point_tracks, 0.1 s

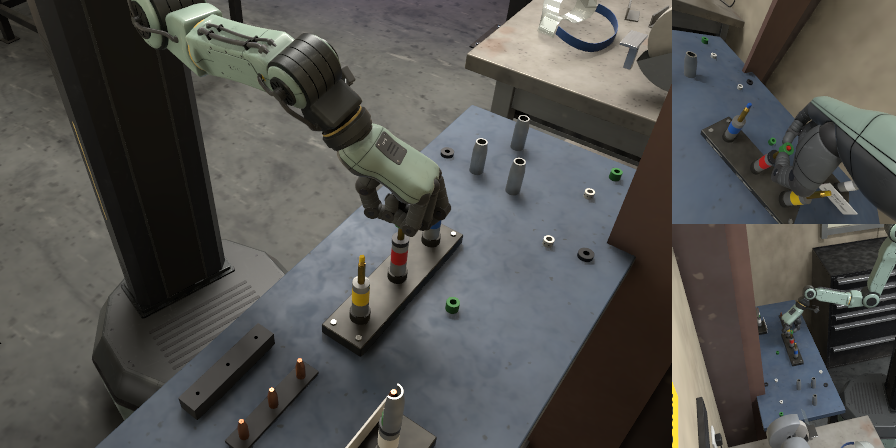R 93 3 907, 4 74 67, 93 22 -30, 6, tips 22 37 129, 24 71 131, 8 53 80, -14 51 71. Base. Camera 767, 0 -71 -70
0: (404.6, 155.4, 0.826)
1: (392.9, 222.8, 0.911)
2: (410.5, 226.9, 0.903)
3: (0.022, 0.037, 0.129)
4: (0.024, 0.071, 0.131)
5: (0.008, 0.053, 0.080)
6: (-0.014, 0.051, 0.071)
base: (0.000, 0.000, 0.000)

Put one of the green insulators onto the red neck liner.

0: (405.3, 157.4, 0.826)
1: (395.5, 225.0, 0.910)
2: (409.2, 228.3, 0.905)
3: (0.023, 0.041, 0.128)
4: (0.025, 0.067, 0.129)
5: (0.008, 0.053, 0.079)
6: (-0.014, 0.050, 0.071)
